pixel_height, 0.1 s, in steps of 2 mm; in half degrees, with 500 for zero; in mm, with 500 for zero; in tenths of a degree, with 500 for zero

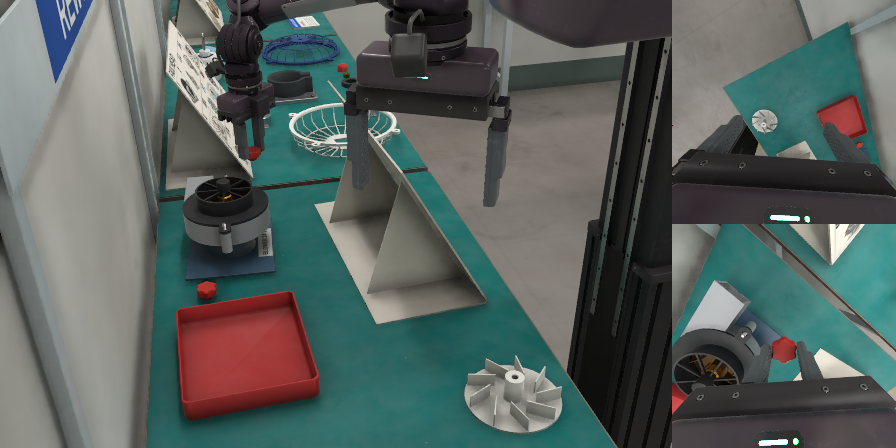R -188 588 1316, 0 100 0, 60 0 80, 34. L 68 305 597, 0 100 0, -94 0 34, 110. Base. Camera 1514, -2 50 86, 100 4 0

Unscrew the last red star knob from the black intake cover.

R263162443500535500490 L423181604 B500500500
